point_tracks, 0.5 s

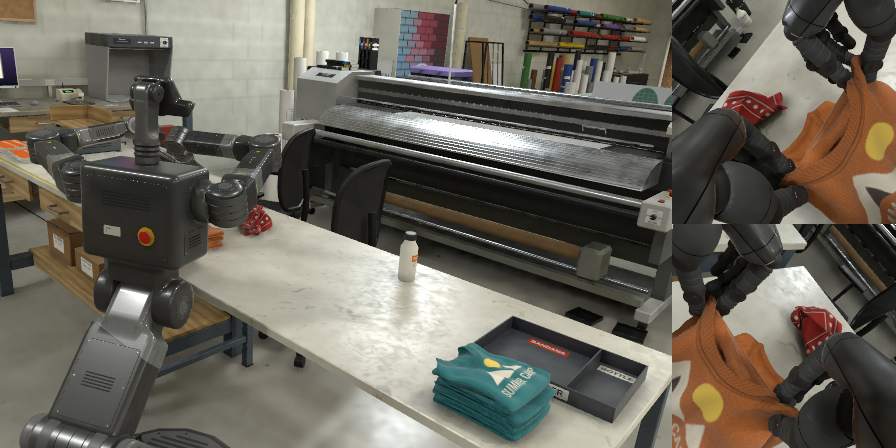R -514 -114 2042, -14 94 32, 23 -28 93, 2, tips 12 35 124, 22 51 126, 7 53 128, -13 47 122, -28 49 109. L -605 -143 2121, -4 97 23, -95 3 -30, 0, tips 20 -35 125, 22 -52 126, 3 -48 126, -12 -47 122, -27 -49 110. Base. Camera 778, 6 -95 -31
0: (187.2, 155.8, 2.003)
1: (183.7, 190.6, 2.031)
2: (186.7, 189.1, 2.052)
3: (0.012, 0.035, 0.124)
4: (0.022, 0.051, 0.126)
5: (0.007, 0.053, 0.128)
6: (-0.013, 0.047, 0.122)
7: (-0.028, 0.049, 0.109)
10: (164.3, 149.1, 2.093)
11: (162.3, 182.9, 2.118)
12: (168.1, 182.8, 2.124)
13: (0.020, -0.035, 0.125)
14: (0.022, -0.052, 0.126)
15: (0.003, -0.048, 0.126)
16: (-0.012, -0.047, 0.122)
17: (-0.027, -0.049, 0.110)
base: (0.000, 0.000, 0.000)

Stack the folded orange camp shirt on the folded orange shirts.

0: (198.5, 161.6, 2.041)
1: (192.7, 195.6, 2.064)
2: (195.3, 194.6, 2.083)
3: (0.019, 0.069, 0.108)
4: (0.019, 0.030, 0.115)
5: (0.005, 0.039, 0.120)
7: (-0.027, 0.049, 0.109)
10: (175.3, 155.4, 2.133)
11: (171.0, 188.4, 2.151)
12: (176.7, 188.7, 2.157)
13: (0.020, -0.071, 0.108)
14: (0.019, -0.029, 0.115)
15: (0.005, -0.038, 0.120)
base: (0.000, 0.000, 0.001)
